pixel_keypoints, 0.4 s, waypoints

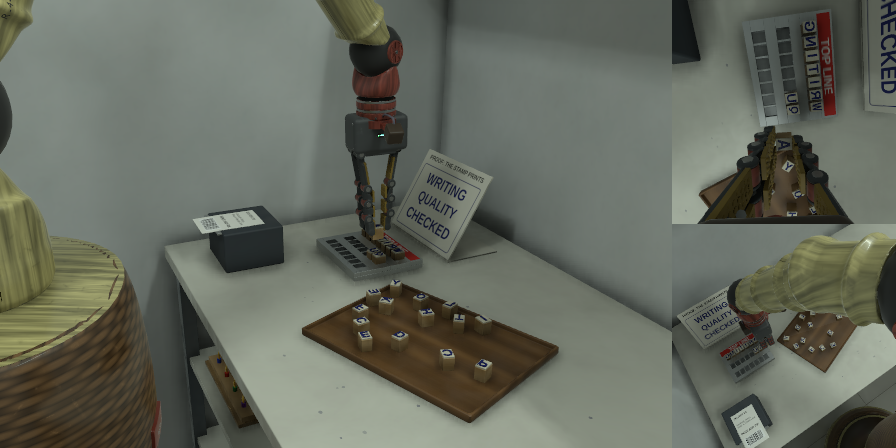R 68 -8 1156, 2 93 36, 94 -14 30, 19. Base. Camera 531, 0 -93 -37

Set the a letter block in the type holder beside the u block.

R531392555525491555540487554 B500500500
